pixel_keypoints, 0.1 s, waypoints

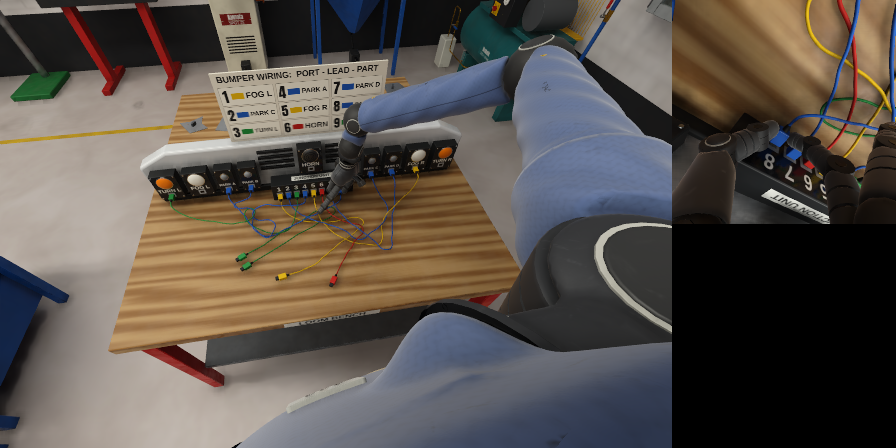R 21 -124 1155, -10 44 89, -73 58 -37, 65, tips 0 -18 177, 15 124 158, -15 15 179. Base. Head -30 53. Camera 1751, 0 -60 -80

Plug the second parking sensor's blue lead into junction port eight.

R508424501511444499497458504t500508501i500504495m500489496 B500500500 E502500
